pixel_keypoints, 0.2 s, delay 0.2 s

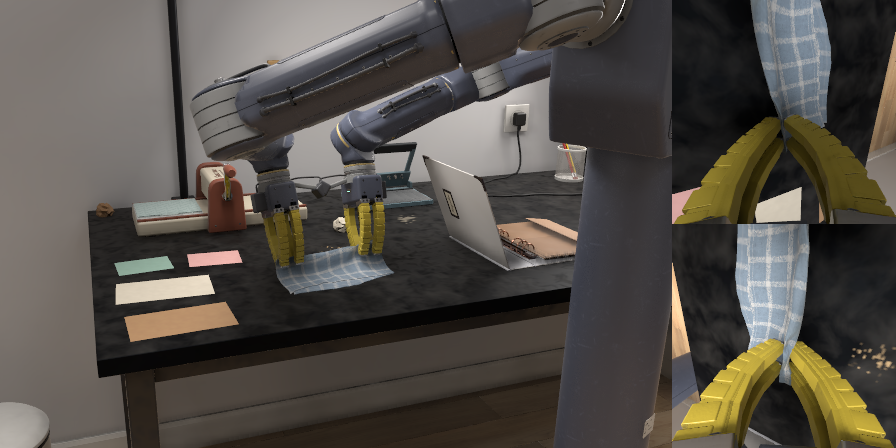R 63 60 1377, 9 100 -4, -36 7 93, 1. L -88 77 1319, 19 98 0, 35 -6 -94, 1. Camera 1256, 0 -95 -30

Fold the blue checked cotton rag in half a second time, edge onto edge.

R515447533526532520514534546 L435459535449546521441548548
